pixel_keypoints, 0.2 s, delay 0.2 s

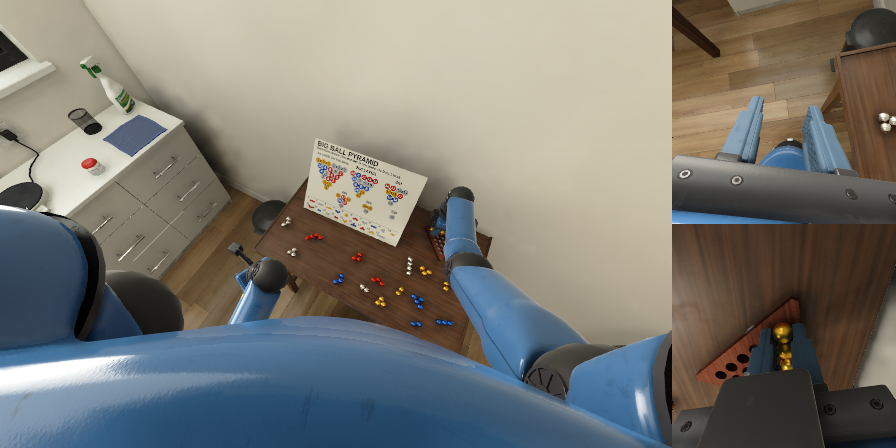R 395 23 977, 0 47 88, 31 -84 45, 18. L -265 146 730, -54 14 83, 70 -47 53, 40. Base. Head 9 62. Camera 903, 0 -47 -88

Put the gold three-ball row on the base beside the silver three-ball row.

R609484502597516499598499505 L422573500 B500500500
